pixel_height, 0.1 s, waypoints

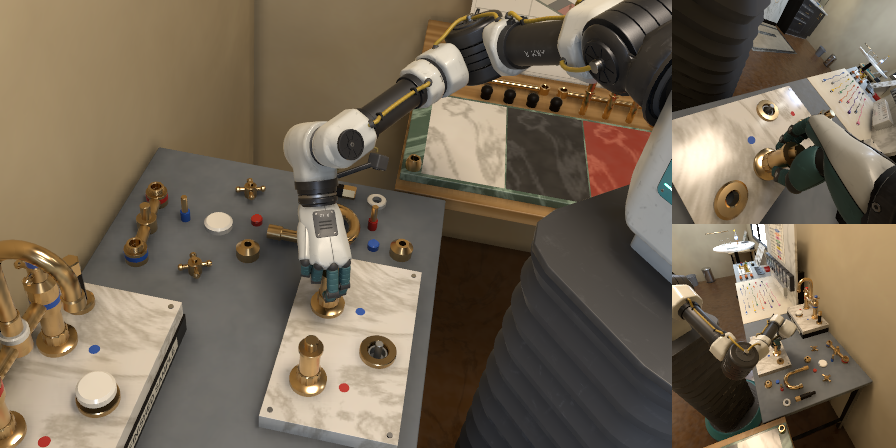R 62 853 767, 1 100 0, 25 0 -97, 22, tips 14 28 124, 24 64 126, 5 64 125, -10 42 56, -22 42 51. Base. Camera 938, 6 69 73, 100 -8 0

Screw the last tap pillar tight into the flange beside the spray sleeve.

R329282083500519501486t503520494i498486495m500489495r500500500l501500501 B500499500
